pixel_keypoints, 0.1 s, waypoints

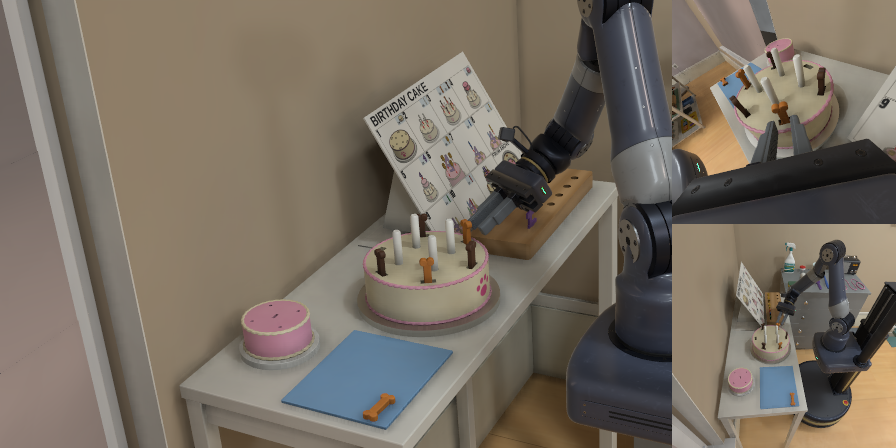R 249 0 1854, -71 69 -15, -48 -31 82, 21. Base. Camera 1740, -11 -90 -41

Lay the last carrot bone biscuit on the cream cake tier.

R695412498655490499641479499 B500500500
